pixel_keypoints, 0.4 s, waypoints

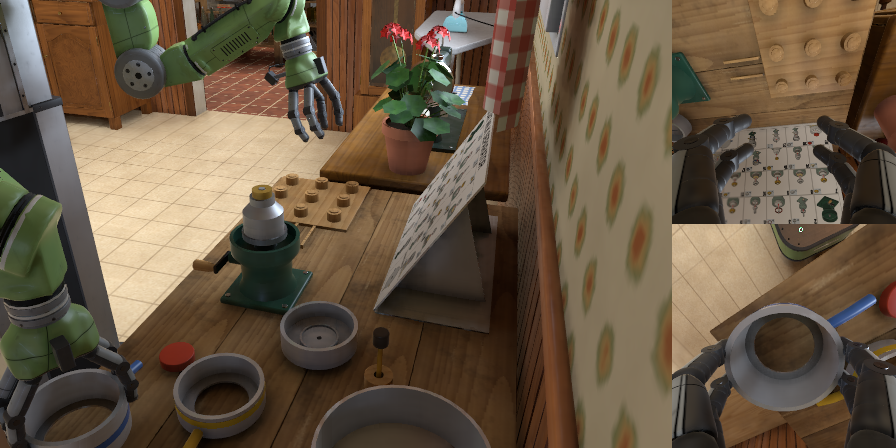R -316 225 654, 0 87 48, 73 -33 60, 109, tips 19 -62 148, 18 62 148, -18 62 148, -18 -60 148. L -29 -200 1123, 30 90 33, 43 -43 79, 69, tips 19 43 146, 18 -43 146, -18 -43 146, -18 42 146. Base. Camera 574, 1 -88 -48

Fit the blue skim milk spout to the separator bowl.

R245541515218698522310635507t500517502i500474502m500474502r500526501 L467269501t500500500i500499500m500500500r500500500 B500500500
